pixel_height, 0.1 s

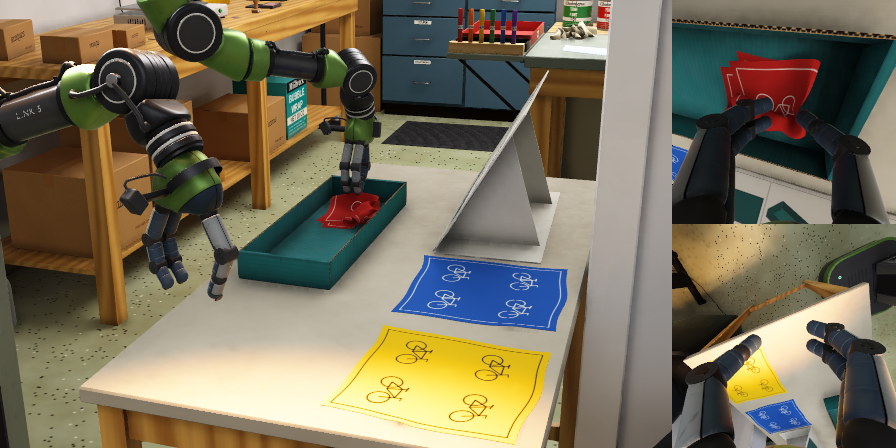R -171 423 1004, 0 100 0, -79 0 61, 50, tips 0 -34 146, 12 33 147, -12 33 147. L 33 566 1818, -9 97 -24, 32 25 91, 26, tips 0 22 146, 12 -21 146, -12 -21 147. Base. Camera 621, 0 34 94, 100 1 0

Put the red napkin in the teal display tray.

R193278198500500500501t500499500i500500500m500500500 L354175079503500499501t500499499i500500500m500501500 B500500500
